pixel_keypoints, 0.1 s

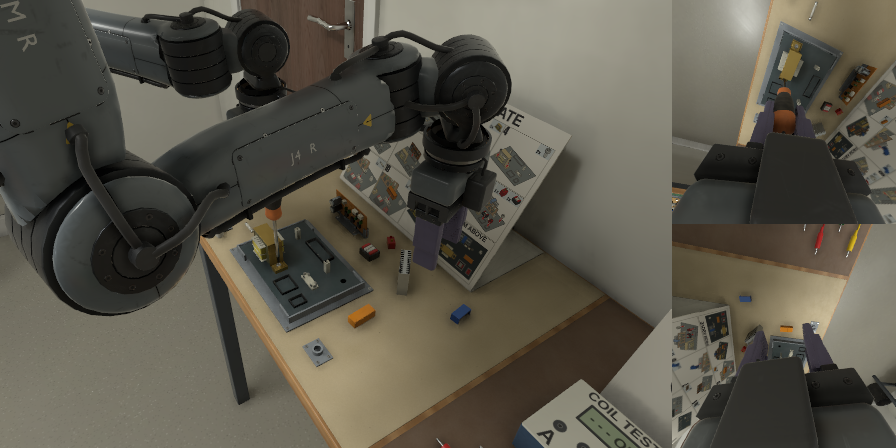R 125 24 600, 0 78 63, -61 50 -62, 52. L -102 -70 756, 0 78 63, 73 -43 54, 28. Base. Camera 630, 0 -78 -63

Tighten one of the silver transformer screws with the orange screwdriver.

R615403501 L425325498436428491430437506 B500500500
